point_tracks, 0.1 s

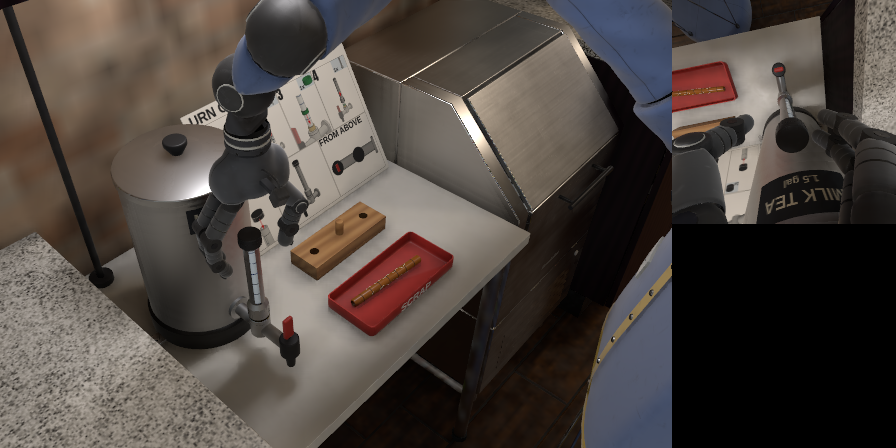R -119 33 957, -4 76 65, -84 33 -43, 81, tips 0 -52 177, 15 54 178, -15 50 179. Camera 891, -1 -75 -66
0: (249.3, 179.6, 0.878)
1: (283.7, 233.8, 0.978)
2: (221.5, 257.5, 0.935)
3: (0.000, -0.052, 0.177)
4: (0.015, 0.054, 0.178)
5: (-0.015, 0.050, 0.179)

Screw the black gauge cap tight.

0: (236.5, 166.6, 0.855)
1: (276.0, 218.2, 0.963)
2: (208.4, 252.7, 0.905)
3: (0.000, -0.060, 0.176)
4: (0.015, 0.059, 0.178)
5: (-0.015, 0.059, 0.178)
